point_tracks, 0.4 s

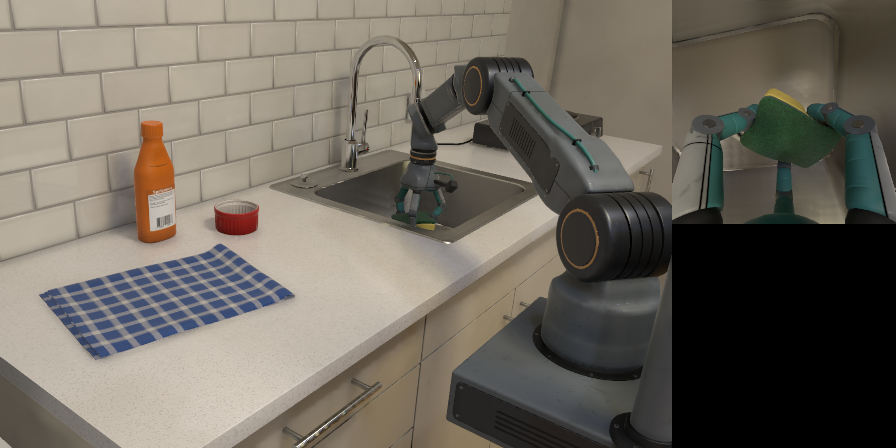R 189 -2 1555, -5 93 35, -98 3 -21, 57, tips 0 -35 147, 32 19 147, -32 18 147. Camera 1412, 5 -93 -36
0: (420.2, 173.4, 1.512)
1: (430.8, 221.9, 1.563)
2: (399.8, 222.9, 1.546)
3: (0.000, -0.035, 0.147)
4: (0.032, 0.019, 0.147)
5: (-0.032, 0.018, 0.147)

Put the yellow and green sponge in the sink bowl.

0: (415.8, 214.3, 1.546)
1: (423.1, 260.4, 1.596)
2: (399.0, 261.4, 1.583)
3: (0.000, -0.030, 0.146)
4: (0.027, 0.016, 0.146)
5: (-0.027, 0.016, 0.146)
